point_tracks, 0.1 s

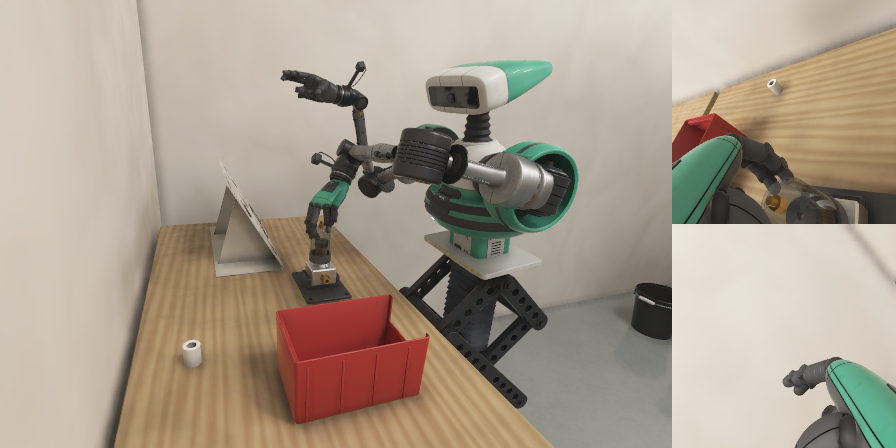R -99 -403 1116, -44 34 -83, -83 -51 24, 96, tips 15 -12 123, 23 106 124, 6 106 125, -10 40 66, -21 39 60. L -38 19 1009, -4 95 32, 55 -25 80, 47, tips 16 -16 124, 24 -78 125, 5 -77 125, -10 -43 56, -22 -42 51. Base. Camera 511, 4 -94 -33
0: (320.4, 81.5, 1.215)
1: (317.1, 91.5, 1.102)
2: (284.6, 74.5, 1.129)
3: (0.015, -0.012, 0.123)
4: (0.023, 0.106, 0.124)
5: (0.006, 0.106, 0.125)
6: (-0.010, 0.040, 0.066)
7: (-0.021, 0.039, 0.060)
10: (322.0, 185.4, 0.971)
11: (327.8, 227.2, 1.036)
12: (312.9, 233.8, 0.983)
13: (0.016, -0.016, 0.124)
14: (0.024, -0.078, 0.125)
15: (0.005, -0.077, 0.125)
16: (-0.010, -0.043, 0.056)
17: (-0.022, -0.042, 0.051)
base: (0.000, 0.000, 0.000)

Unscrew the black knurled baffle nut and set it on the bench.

10: (322.0, 183.5, 0.969)
11: (326.2, 226.1, 1.028)
12: (314.6, 231.2, 0.987)
13: (0.018, -0.040, 0.119)
14: (0.023, -0.065, 0.123)
15: (0.005, -0.066, 0.122)
16: (-0.010, -0.042, 0.056)
17: (-0.021, -0.041, 0.051)
